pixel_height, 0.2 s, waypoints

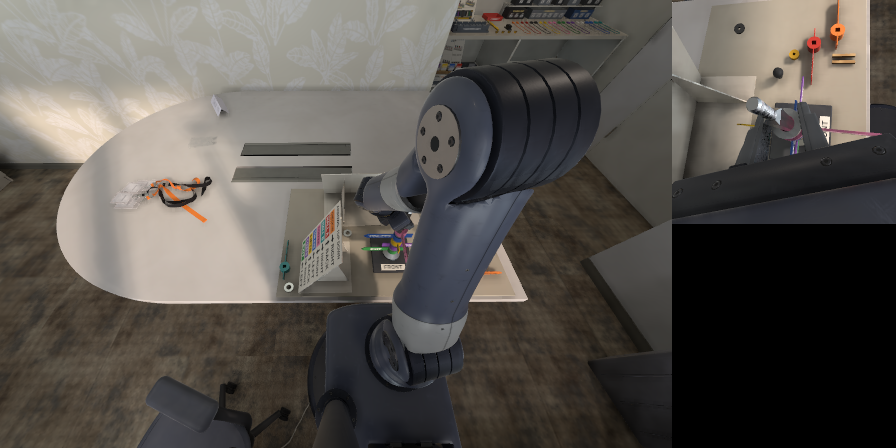R 217 566 393, 60 78 21, 33 0 -94, 32. Base. Head 0 56. Camera 818, 0 83 56, 100 0 0

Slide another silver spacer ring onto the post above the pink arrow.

R405221246500500500490 B500500500
